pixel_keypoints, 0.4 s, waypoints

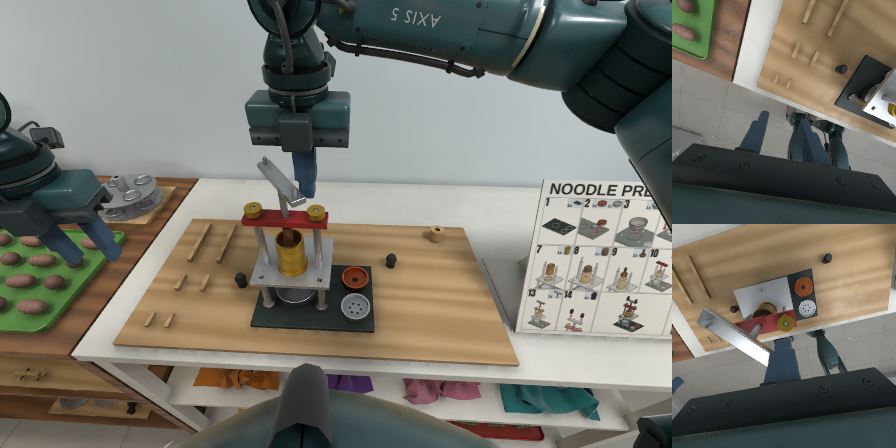R -39 -51 384, 0 73 69, 100 4 -5, 0. L -343 40 391, 0 73 69, 99 -8 9, 42. Base. Camera 538, 0 -73 -68

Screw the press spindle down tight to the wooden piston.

R455303455458445460473445464 L192435499280538499234544500 B500500500
